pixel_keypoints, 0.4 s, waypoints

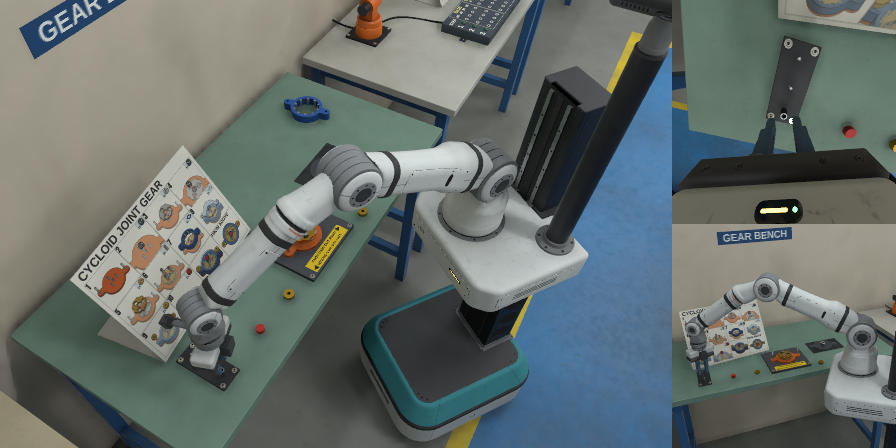R -255 302 1209, 0 63 78, 18 -77 62, 24. Base. Camera 1199, 0 -63 -78

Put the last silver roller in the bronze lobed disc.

R375677520 B500500500
